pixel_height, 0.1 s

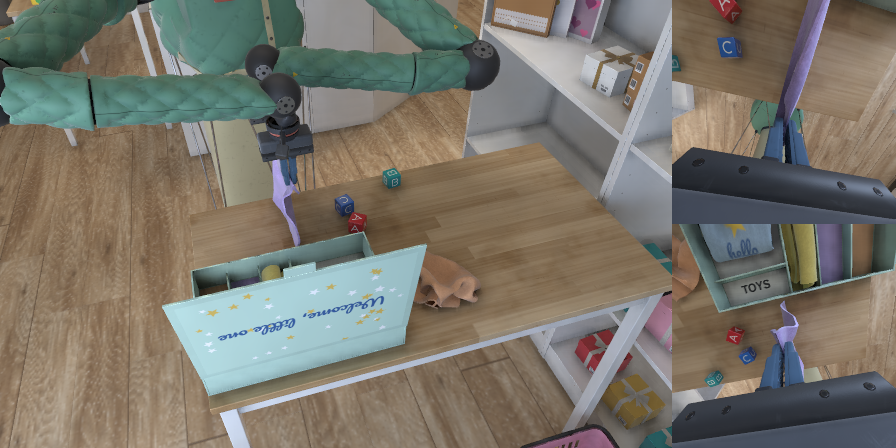R -135 731 933, 0 100 0, -96 0 -27, 4. L -185 753 1113, 0 100 0, -96 0 -27, 5. Base. Camera 962, -3 68 73, 100 4 0

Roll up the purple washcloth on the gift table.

R288183216500500500496 L275146192500500500499 B500500500
